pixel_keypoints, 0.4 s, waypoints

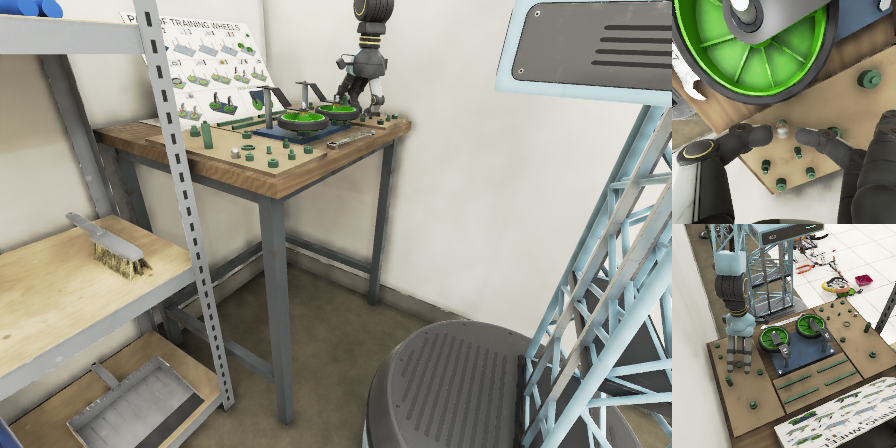R 82 -339 984, -6 85 52, -48 -48 73, 26, tips 0 -26 158, 30 123 158, 0 24 160, -30 124 158. Base. Camera 1012, 3 -87 -49

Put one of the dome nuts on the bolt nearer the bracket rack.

R530270499529336504523332494t500506500i500501498m500492500r500500499 B500500500
